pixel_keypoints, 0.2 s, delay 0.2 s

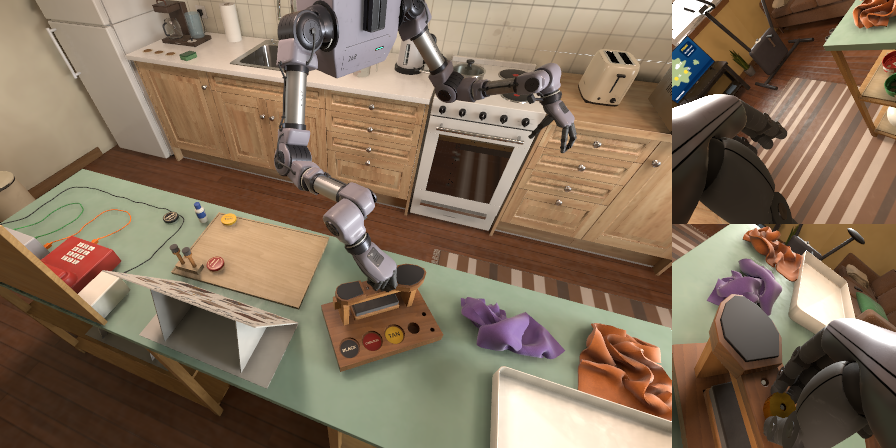R 114 153 859, 1 69 73, 86 37 -36, 18, tips 14 30 124, 22 62 125, 5 63 125, -11 41 59, -27 38 54. L 758 -293 1152, 1 69 72, -66 -53 52, 96, tips 15 12 123, 26 -105 124, 5 -106 125, -16 -106 122, -40 -102 103. Base. Camera 892, -1 -69 -72

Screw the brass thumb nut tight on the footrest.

R546542500540578501543589498t504530488i499485494m500484493r500501498l500501498 L726329500 B500500500
